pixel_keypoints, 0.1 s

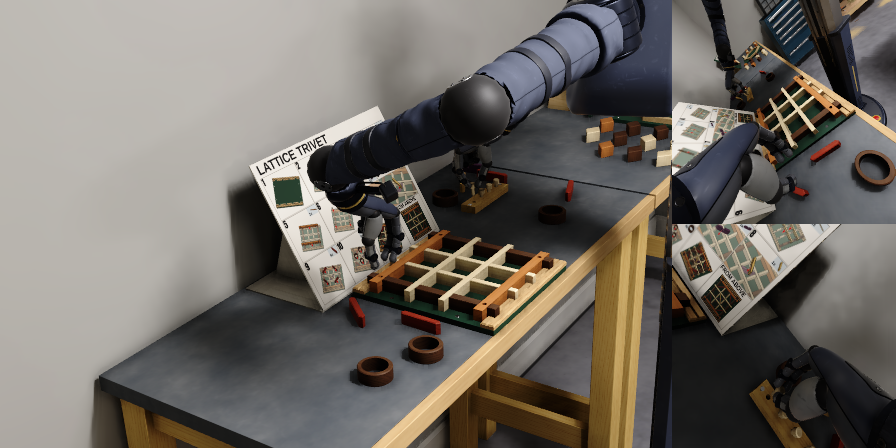R 307 -94 2208, 6 92 39, -97 -4 25, 5, tips 15 36 123, 23 55 124, 6 57 125, -10 42 56, -22 42 51. L 79 58 1692, 6 92 39, -63 34 -70, 23, tips 15 -28 124, 24 -66 126, 6 -66 126, -10 -40 66, -21 -39 59. Base. Camera 866, -6 -92 -39

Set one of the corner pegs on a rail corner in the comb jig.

R634355495639432495631431495t499513496i499495498m500491496r500499500l501499500 L542453500536557499553541501t500500500i500500500m500499500r500499500l500500499 B500500500
